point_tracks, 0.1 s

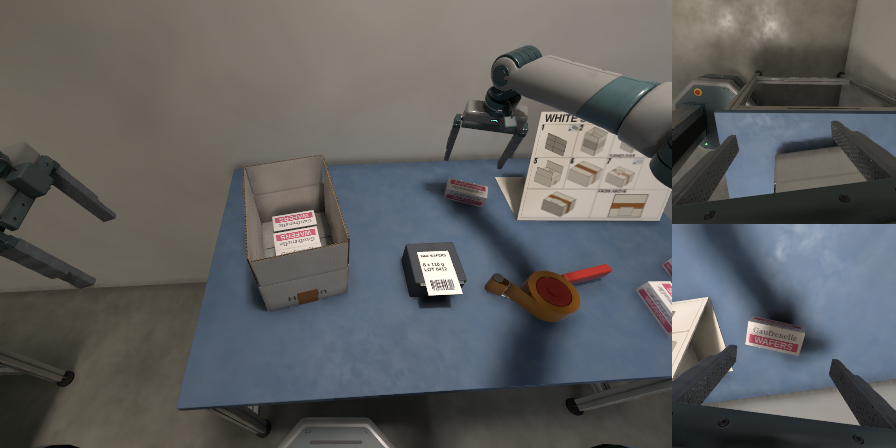R 377 -178 818, 7 50 86, -96 -21 20, 128. L -408 35 505, 20 59 78, -22 -75 62, 128. Base. Head 0 50. Camera 1457, 0 -64 -77
0: (489.1, 123.2, 0.715)
1: (501.7, 162.4, 0.803)
2: (444.9, 153.6, 0.833)
10: (21.1, 197.2, 0.411)
11: (104.9, 211.9, 0.551)
12: (80.3, 282.1, 0.459)
base: (0.000, 0.000, 0.000)
head: (-0.001, 0.874)

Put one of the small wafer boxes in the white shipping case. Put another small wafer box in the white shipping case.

0: (487.4, 142.4, 0.764)
1: (499.3, 176.0, 0.855)
2: (446.4, 164.6, 0.888)
10: (21.0, 197.1, 0.411)
11: (104.9, 211.8, 0.551)
12: (80.3, 282.0, 0.459)
